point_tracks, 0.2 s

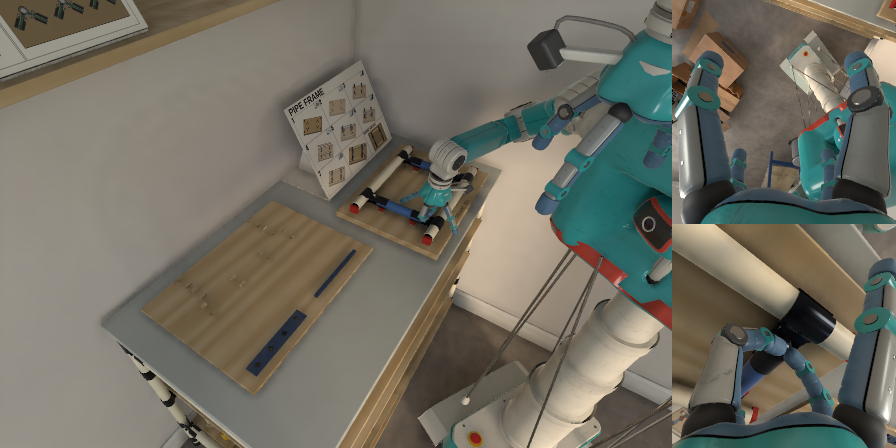R 257 -19 1120, -6 69 72, -66 51 -54, 3, tips 0 -7 110, 88 0 115, 0 9 112, -86 0 117. L 247 -42 366, 0 72 70, -45 -62 64, 126, tips 0 73 123, 73 0 123, 0 -73 123, -73 0 123. Base. Camera 1616, 0 -72 -70
0: (437.2, 183.7, 1.033)
1: (428.7, 214.1, 1.126)
2: (424.4, 218.1, 1.114)
3: (0.000, -0.007, 0.110)
4: (0.088, 0.000, 0.115)
5: (0.000, 0.009, 0.112)
6: (-0.086, 0.000, 0.117)
10: (683.6, 43.3, 0.283)
11: (541.5, 139.0, 0.413)
12: (684.4, 227.9, 0.320)
13: (0.000, 0.073, 0.123)
14: (0.073, 0.000, 0.123)
15: (0.000, -0.073, 0.123)
16: (-0.073, 0.000, 0.123)
base: (0.000, 0.000, 0.000)

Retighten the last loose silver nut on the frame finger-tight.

0: (437.3, 184.5, 1.032)
1: (429.6, 215.7, 1.123)
2: (423.9, 217.7, 1.116)
3: (0.000, 0.008, 0.097)
4: (0.082, 0.000, 0.119)
5: (0.000, -0.015, 0.087)
6: (-0.082, 0.000, 0.119)
10: (683.4, 43.6, 0.282)
11: (541.4, 139.2, 0.413)
12: (684.2, 228.2, 0.320)
